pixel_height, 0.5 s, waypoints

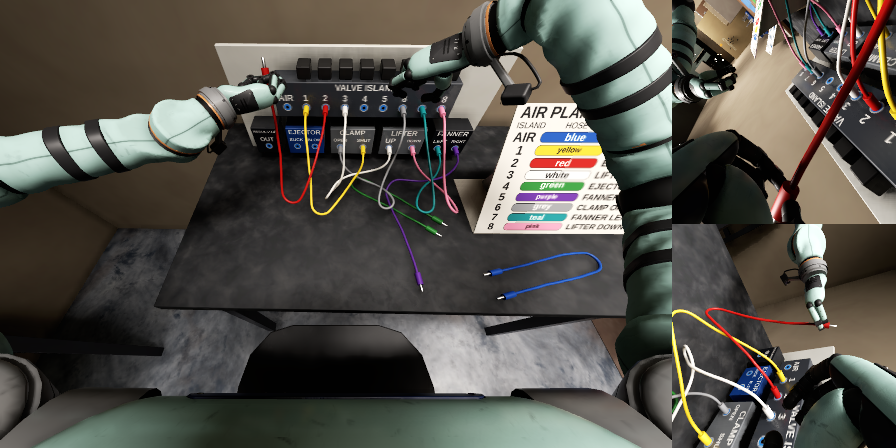R 137 225 400, 3 89 45, -98 -6 17, 13, tips 14 21 90, 14 58 91, 6 36 62. L -130 218 469, 11 -6 99, -99 10 11, 3, tips 14 -27 90, 15 -48 91, 6 -38 53. Base. Head 0 52. Camera 518, 0 85 52, 100 0 0

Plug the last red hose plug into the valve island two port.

R412098294t499500500i500500500m500500500 L285142124455498494497t501493498i501508496m500500500 B500500500
